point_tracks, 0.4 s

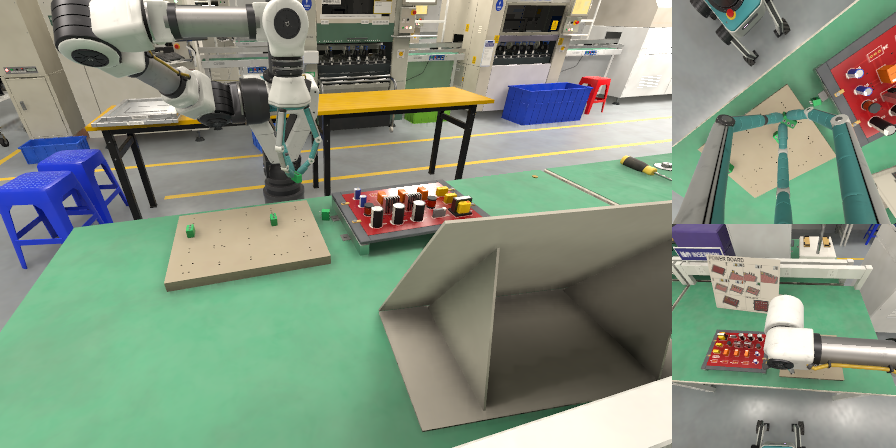R -95 -120 772, -1 85 53, 64 41 -65, 8, tips 0 -8 197, 11 4 198, -10 4 198. Base. Camera 398, 0 -85 -53
0: (289.9, 116.8, 0.708)
1: (289.7, 168.3, 0.781)
2: (296.7, 172.2, 0.763)
3: (0.000, -0.008, 0.197)
4: (0.011, 0.004, 0.198)
5: (-0.010, 0.004, 0.198)
base: (0.000, 0.000, 0.000)

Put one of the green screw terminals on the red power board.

0: (340.4, 114.3, 0.728)
1: (336.2, 166.1, 0.795)
2: (344.1, 167.3, 0.788)
3: (0.000, -0.002, 0.195)
4: (-0.006, -0.001, 0.192)
5: (0.007, -0.001, 0.192)
